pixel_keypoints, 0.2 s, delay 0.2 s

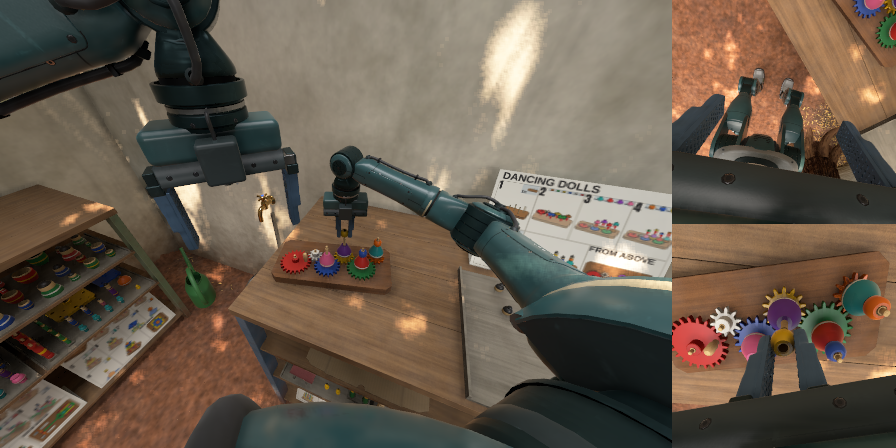R 24 24 636, 0 78 62, 100 2 -2, 20. L -112 1 277, 0 78 62, 92 -24 30, 110. Base. Camera 549, 0 -78 -62

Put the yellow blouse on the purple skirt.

R509459504502513504514513504 L376345500
